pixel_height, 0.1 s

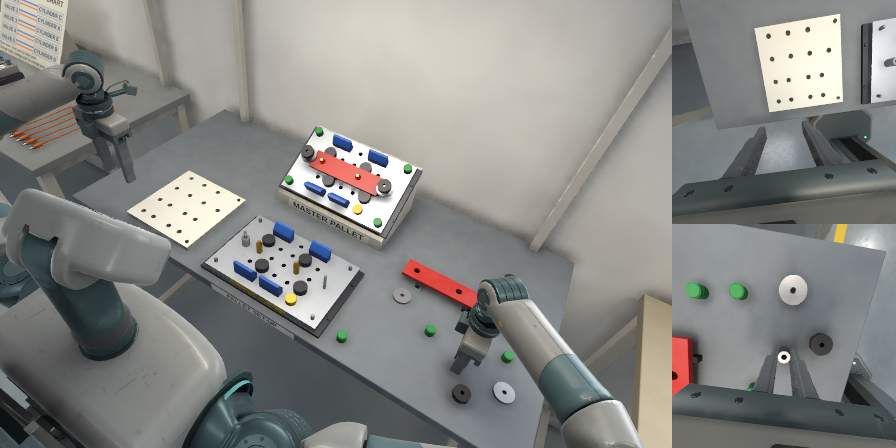R 358 844 425, 0 100 0, -52 0 -86, 21. L -484 681 817, 0 100 0, 86 0 -52, 66. Base. Camera 867, 7 71 71, 100 -9 0

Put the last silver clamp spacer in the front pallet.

R459358037500500500479 L119170186 B500500500
